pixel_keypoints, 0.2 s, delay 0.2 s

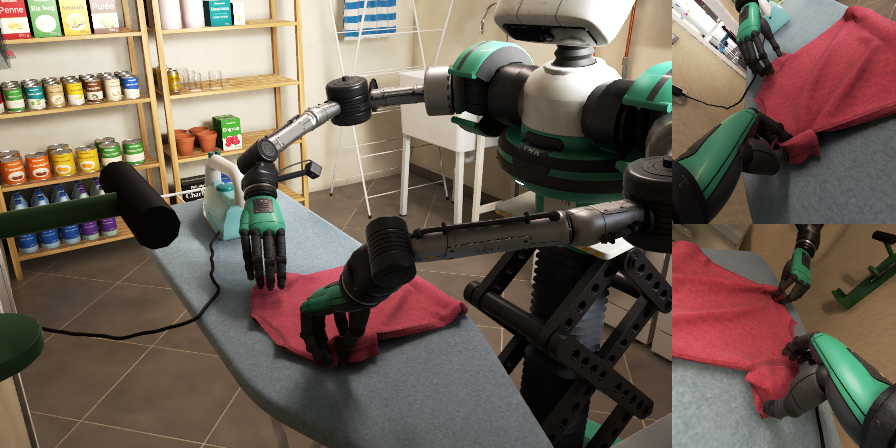R -105 87 1057, 5 98 19, 16 18 -97, 75, tips 16 3 125, 21 93 126, 4 93 125, -13 93 122, -28 95 107. L 12 177 844, 3 92 39, 64 28 -72, 0, tips 12 -50 120, 27 -51 124, 2 -60 126, -13 -50 122, -28 -52 109. Base. Camera 1388, -2 -92 -38

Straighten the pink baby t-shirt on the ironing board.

R428471507431562509434583505t498496499i500500500m500499500r500499500l501500500 L505573500t507478488i493514493m502513494r500500500l500500500 B500500500
